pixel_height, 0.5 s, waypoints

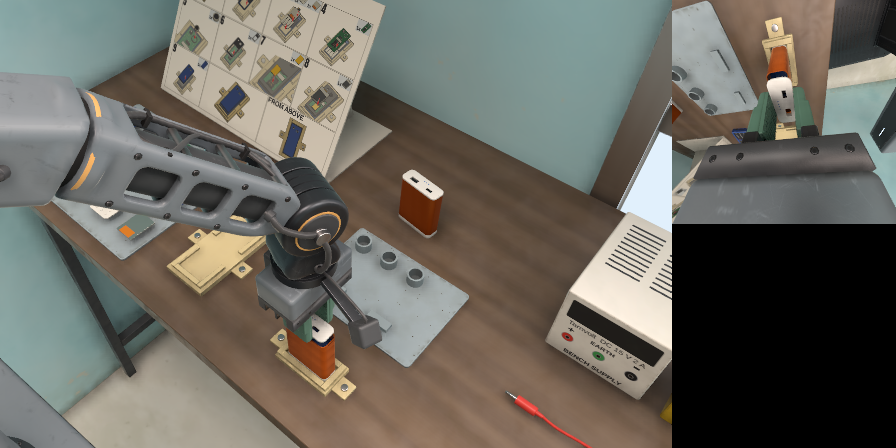R -37 612 394, 0 100 0, -66 0 -75, 24. Camera 732, -1 75 66, 100 1 0

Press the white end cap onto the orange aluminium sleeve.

R308317115500499500490
